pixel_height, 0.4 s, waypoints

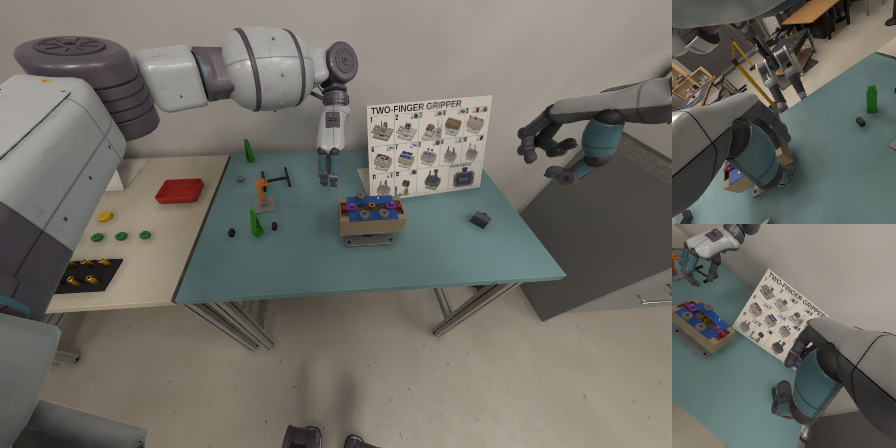R 382 261 347, 0 100 0, -26 0 97, 13, tips 24 34 133, 26 82 135, 9 54 93. L -20 398 509, -1 100 -2, -3 2 100, 38, tips 22 -29 153, 33 -87 154, 9 -87 155. Base. Head 11 51. Camera 561, 0 77 63, 100 0 0

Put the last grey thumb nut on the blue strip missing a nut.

R538168300500500500501t500500500i499501500m500500500 L285163152500442500499t500500500i500500500m500501500 B500500500
